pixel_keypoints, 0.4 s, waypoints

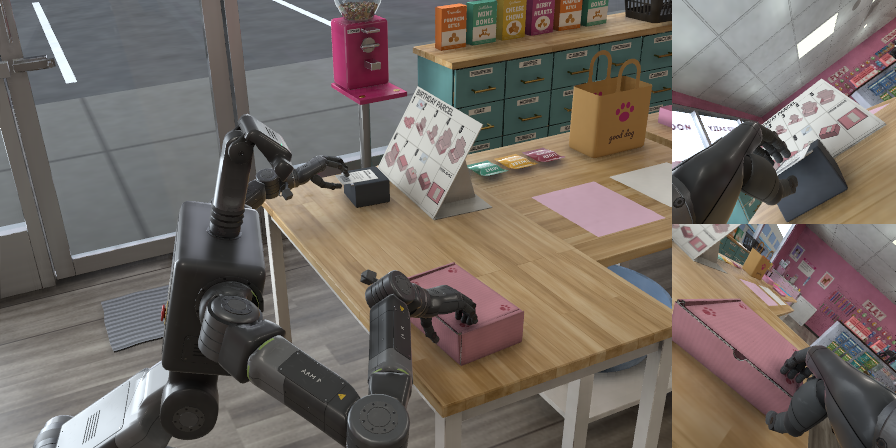R 230 211 1557, 31 75 58, 75 -57 33, 57, tips 15 11 124, 21 83 125, 4 83 125, -12 83 122, -28 85 109. L 17 -135 2275, 83 34 45, -48 85 24, 27, tips 15 -26 124, 21 -67 125, 4 -68 125, -12 -68 122, -27 -71 109. Base. Camera 1738, -5 -89 -45

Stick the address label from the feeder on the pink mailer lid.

R596591501598668501621637500t500500500i500500500m501495500r500500500l500500500 L472410500502440500508424501t500497500i500504500m500504500r500504500l500505500 B500500500
